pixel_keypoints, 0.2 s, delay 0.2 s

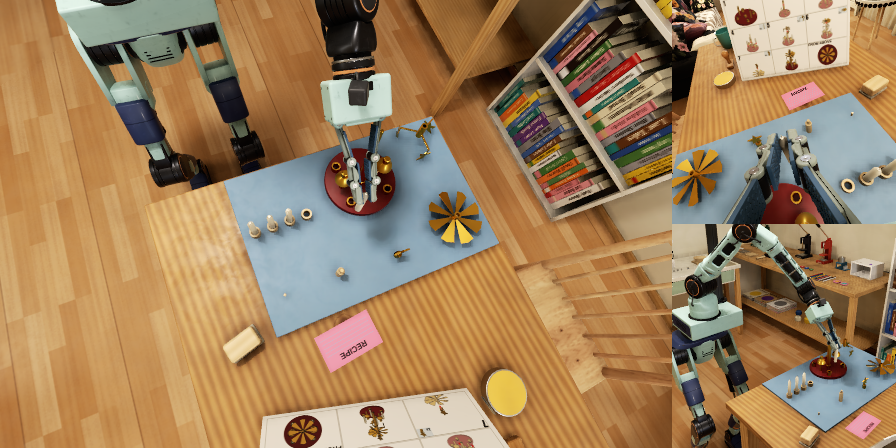R 49 -59 550, 12 89 44, -96 22 -18, 11. Base. Camera 701, 10 -27 -96

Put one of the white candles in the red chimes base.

R575328514580432509570435513
